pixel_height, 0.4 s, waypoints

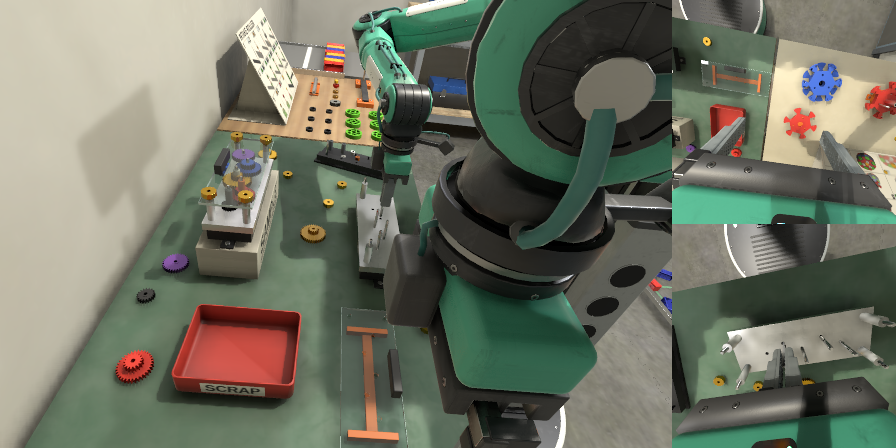R 155 457 680, 0 100 0, -1 0 -100, 5. L 87 232 133, 0 100 0, -2 0 -100, 110. Base. Camera 552, 6 62 78, 99 -10 0

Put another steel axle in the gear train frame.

R385199092500500500495 L430383320500500500500 B500500500
